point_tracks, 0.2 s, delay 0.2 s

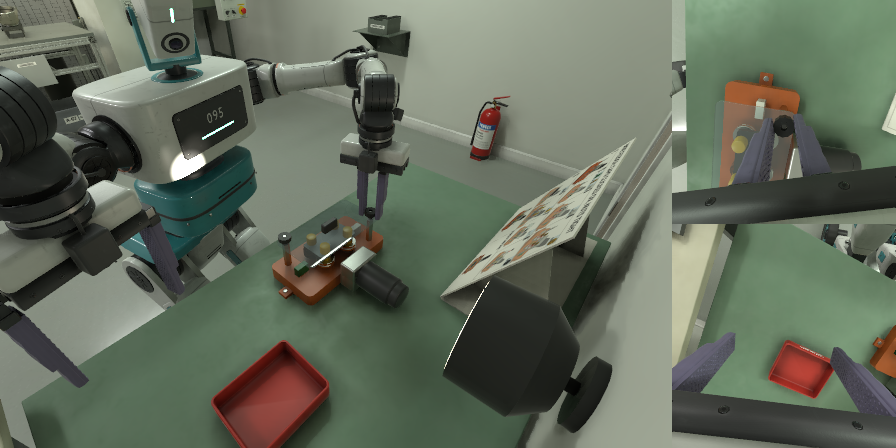R -251 122 411, 1 77 64, 45 -57 69, 128. L 78 -30 756, 1 77 64, 90 26 -34, 27. Base. Camera 575, -1 -77 -64
0: (80.1, 252.4, 0.334)
1: (68.1, 377.0, 0.360)
2: (175.5, 281.0, 0.461)
10: (372.8, 162.3, 0.679)
11: (379.7, 212.4, 0.748)
12: (360.1, 207.2, 0.763)
base: (0.000, 0.000, 0.000)

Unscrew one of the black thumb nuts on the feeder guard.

0: (80.2, 252.3, 0.334)
1: (68.2, 376.8, 0.360)
2: (175.5, 280.9, 0.461)
10: (372.9, 162.2, 0.679)
11: (382.9, 213.2, 0.745)
12: (357.0, 206.4, 0.766)
